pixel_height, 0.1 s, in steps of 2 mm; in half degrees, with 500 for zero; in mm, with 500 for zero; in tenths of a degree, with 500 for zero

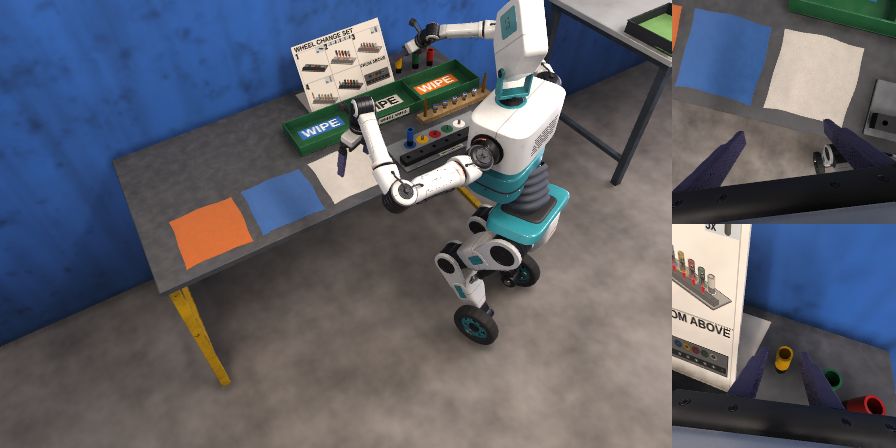R 183 1349 2154, -46 71 54, 76 0 65, 52. L -43 1245 1355, -16 98 13, 64 0 76, 128. Base. Camera 2264, -6 76 65, 100 8 0

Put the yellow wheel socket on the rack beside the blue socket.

R399057449500500500500 B500500500
